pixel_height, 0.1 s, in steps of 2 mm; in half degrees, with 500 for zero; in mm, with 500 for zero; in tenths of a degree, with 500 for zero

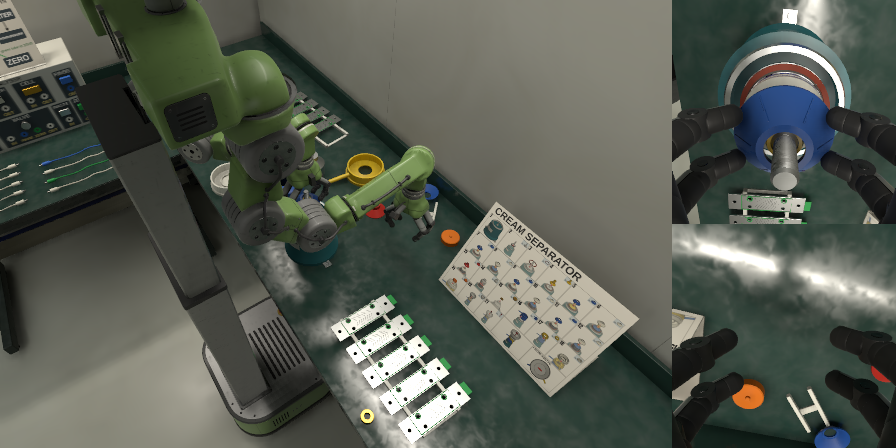R 185 976 793, 0 100 0, -75 0 66, 64, tips 19 -40 141, 18 40 141, -18 39 141, -18 -40 141. L -107 929 862, 0 100 0, 81 0 59, 56, tips 19 36 137, 18 -36 137, -18 -36 137, -18 36 137. Base. Camera 1919, -2 77 64, 100 2 0

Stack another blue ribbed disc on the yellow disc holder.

R406227471500500500499t500500500i500500500m500500500r500500500 L306202491500500500485t500494498i500509498m500509498r500491498 B500500500
